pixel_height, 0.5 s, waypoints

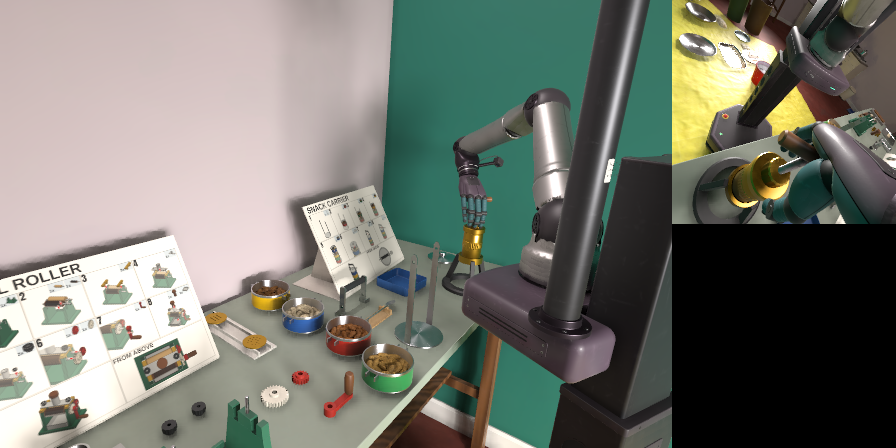R 436 356 1223, 0 100 0, 1 0 -100, 65, tips 15 7 124, 21 87 126, 4 87 125, -12 87 122, -28 89 109. Base. Camera 582, 1 30 96, 100 -2 0

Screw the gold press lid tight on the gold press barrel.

R474218228500503500464t500519500i500478500m500478500r500478499l501478500 B500500500
